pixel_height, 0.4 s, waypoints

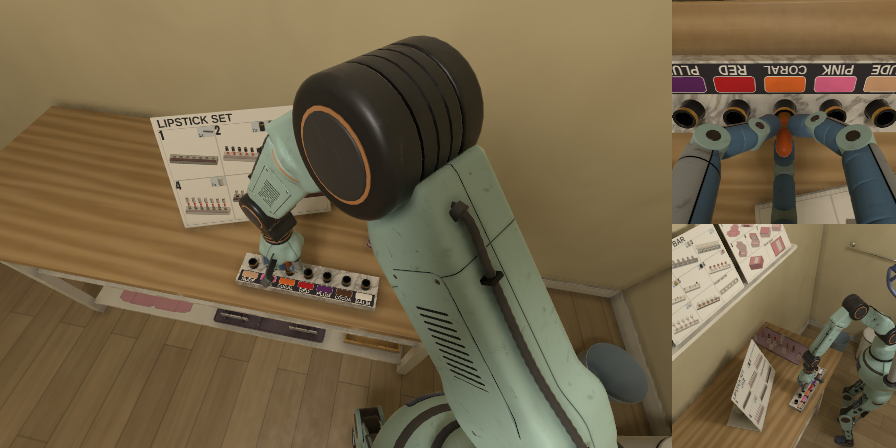R -115 673 337, 1 100 3, -75 -2 67, 9, tips 0 -12 146, 10 6 146, -12 7 146. Base. Head -3 56. Camera 746, 0 83 56, 100 0 0

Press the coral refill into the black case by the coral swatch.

R288265065500500500491t500512494i488493493m515490491 B500500500
